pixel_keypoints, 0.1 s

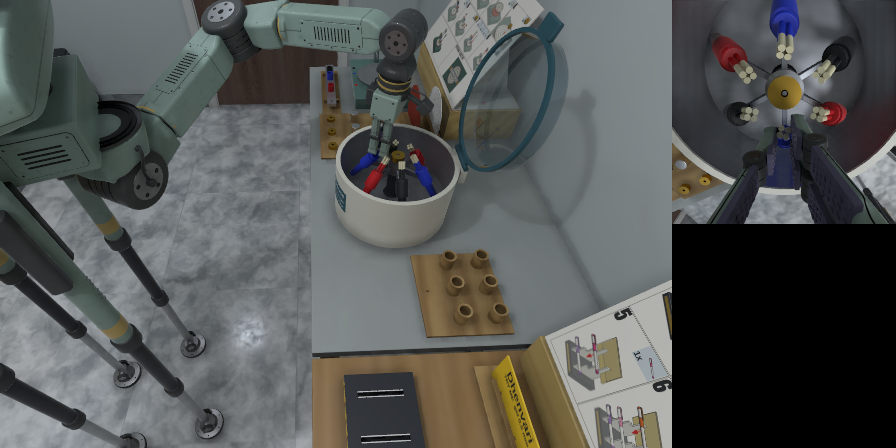R 99 -175 870, -7 62 78, -42 70 -59, 12. Base. Camera 732, 1 -64 -77

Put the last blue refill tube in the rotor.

R552314504544377501540388506
